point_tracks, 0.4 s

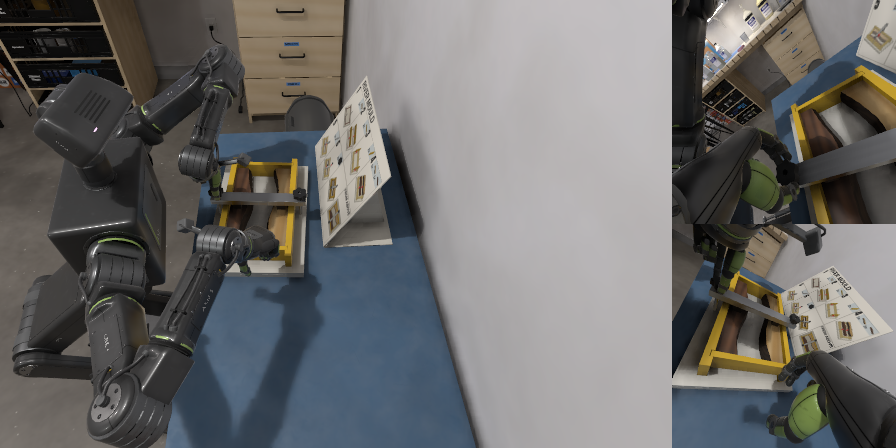R -184 85 987, -4 64 77, 46 -67 58, 49, tips 15 15 125, 24 79 125, 7 79 125, -10 40 66, -21 39 59. L -321 -90 1143, -5 64 77, 24 75 -61, 30, tips 16 -25 124, 24 -70 125, 7 -69 125, -10 -43 56, -22 -42 51. Base. Camera 946, 4 -64 -77
0: (249.1, 227.1, 0.895)
1: (246.5, 270.9, 0.967)
2: (263.3, 249.4, 1.007)
3: (0.015, 0.015, 0.125)
4: (0.024, 0.079, 0.125)
5: (0.007, 0.079, 0.125)
6: (-0.010, 0.040, 0.066)
7: (-0.021, 0.039, 0.059)
10: (206.5, 155.1, 1.050)
11: (215.4, 196.0, 1.127)
12: (214.1, 182.9, 1.158)
13: (0.016, -0.025, 0.124)
14: (0.024, -0.070, 0.125)
15: (0.007, -0.069, 0.125)
16: (-0.010, -0.043, 0.056)
17: (-0.022, -0.042, 0.051)
base: (0.000, 0.000, 0.000)

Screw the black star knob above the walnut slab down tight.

0: (248.9, 227.0, 0.895)
1: (246.3, 270.9, 0.967)
2: (263.1, 249.3, 1.007)
4: (0.023, 0.079, 0.125)
5: (0.007, 0.078, 0.125)
7: (-0.021, 0.039, 0.060)
10: (206.1, 154.9, 1.052)
11: (215.3, 196.2, 1.128)
12: (213.9, 182.0, 1.161)
13: (0.016, -0.022, 0.124)
14: (0.024, -0.074, 0.125)
15: (0.007, -0.073, 0.125)
16: (-0.010, -0.043, 0.055)
17: (-0.021, -0.042, 0.051)
